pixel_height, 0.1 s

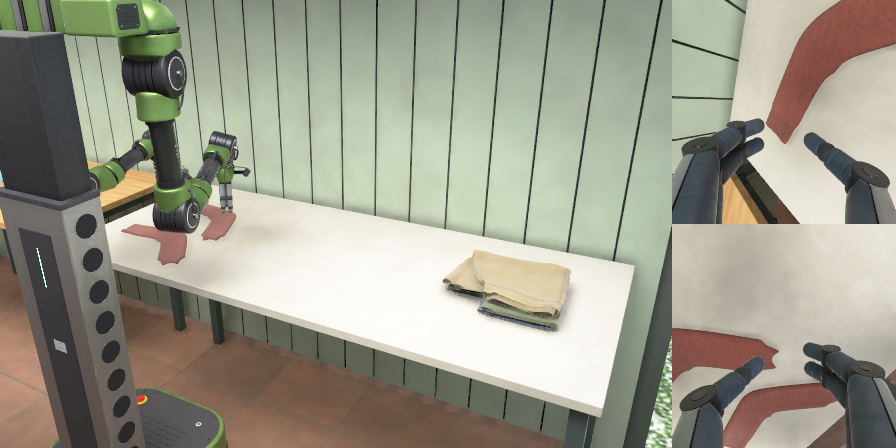R -381 722 1871, -2 100 -5, 18 -4 -98, 42, tips 0 -30 146, 12 29 147, -12 29 147. L -581 747 2106, 31 75 59, -20 66 -73, 42, tips 0 30 145, 12 -29 147, -12 -29 147. Base. Camera 856, -1 39 92, 100 2 0

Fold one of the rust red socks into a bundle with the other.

R222204128502496500501t500499500i500501500m500501500 L185186108481472484501t500500500i500500500m500500500 B500500500
